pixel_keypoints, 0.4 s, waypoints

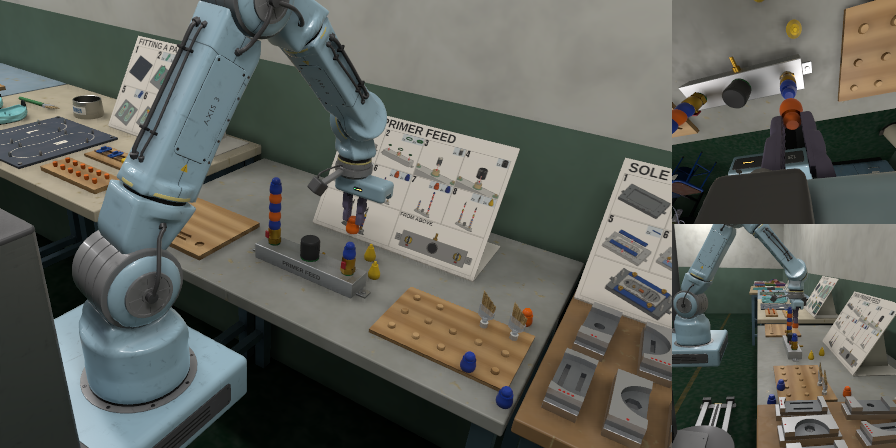R 27 -18 1085, -7 88 47, 83 31 -46, 17. Base. Camera 662, 7 -88 -47

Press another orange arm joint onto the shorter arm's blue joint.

R517406507506488505518495509 B500500500
